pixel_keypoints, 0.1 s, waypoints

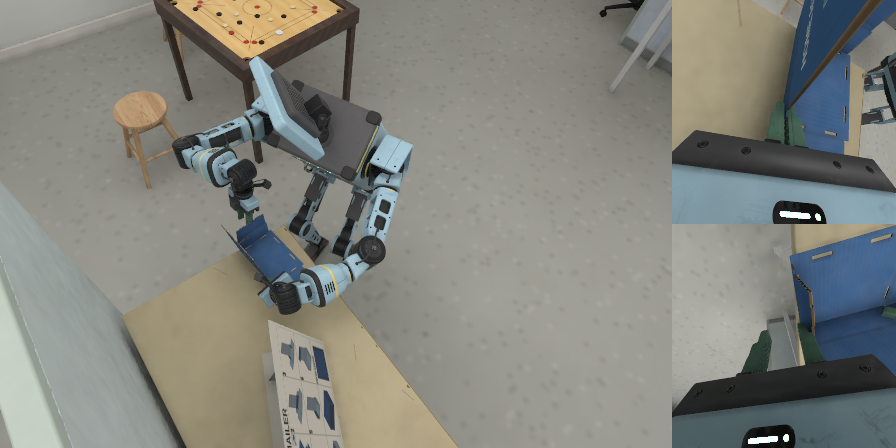R -314 -15 1561, -10 69 71, 68 57 -46, 38. L -224 192 1507, -40 -13 91, 73 -64 23, 3. Base. Camera 2251, 4 -55 -83

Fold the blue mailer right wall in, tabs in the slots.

R409455491405485491414497496 L446594504435582501432585501 B500500500
